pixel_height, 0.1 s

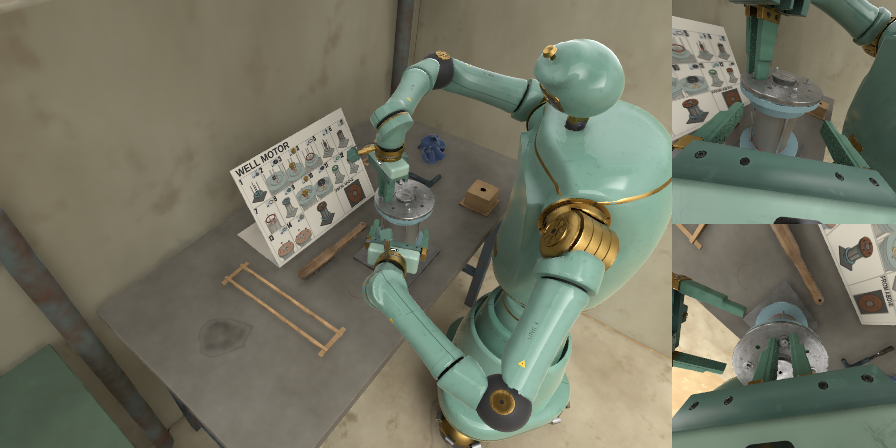R 114 716 826, 0 100 1, -42 0 91, 17. L 146 753 738, 27 14 95, 96 0 -27, 108. Base. Camera 952, -1 70 71, 100 1 0

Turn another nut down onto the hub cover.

R384193236499442500500 L400229199 B500500500
